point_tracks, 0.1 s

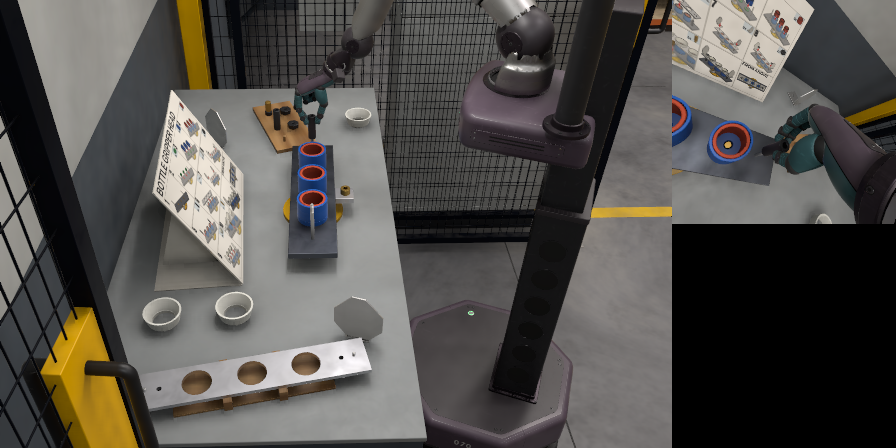R -63 -269 1695, 1 77 63, -99 -10 13, 11, tips 15 31 125, 24 58 126, 7 56 125, -10 43 56, -22 42 51. Base. Camera 1033, 0 -77 -63
0: (308.8, 74.5, 1.620)
1: (316.1, 118.1, 1.693)
2: (304.3, 117.1, 1.697)
3: (0.015, 0.031, 0.125)
4: (0.024, 0.058, 0.126)
5: (0.007, 0.056, 0.125)
6: (-0.010, 0.043, 0.056)
7: (-0.022, 0.042, 0.051)
base: (0.000, 0.000, 0.000)

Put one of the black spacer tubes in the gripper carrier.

0: (309.2, 76.8, 1.624)
1: (314.0, 120.0, 1.699)
2: (306.4, 119.3, 1.702)
3: (0.016, 0.049, 0.119)
4: (0.021, 0.047, 0.122)
5: (0.006, 0.049, 0.122)
6: (-0.010, 0.043, 0.055)
